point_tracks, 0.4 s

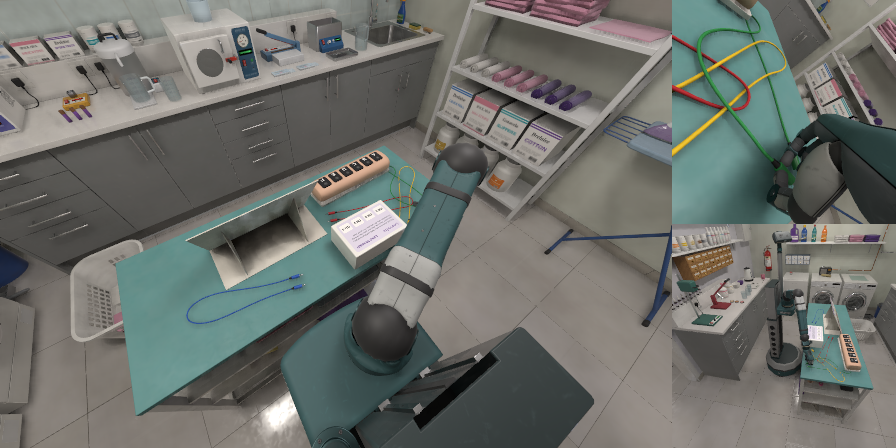R 420 -53 1051, 16 63 76, 32 -76 57, 1, tips 17 35 106, 19 57 108, 7 44 64. Base. Head -31 53. Camera 812, 0 -60 -80
0: (435.8, 190.4, 0.961)
1: (431.4, 212.5, 1.045)
2: (431.8, 209.0, 1.057)
3: (0.017, 0.035, 0.106)
4: (0.019, 0.057, 0.108)
5: (0.007, 0.044, 0.064)
base: (0.000, 0.000, 0.000)
head: (-0.537, 0.926)

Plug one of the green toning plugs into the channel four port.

0: (438.1, 185.5, 0.941)
1: (433.5, 208.3, 1.026)
2: (433.9, 204.9, 1.037)
3: (0.018, 0.037, 0.105)
4: (0.019, 0.054, 0.106)
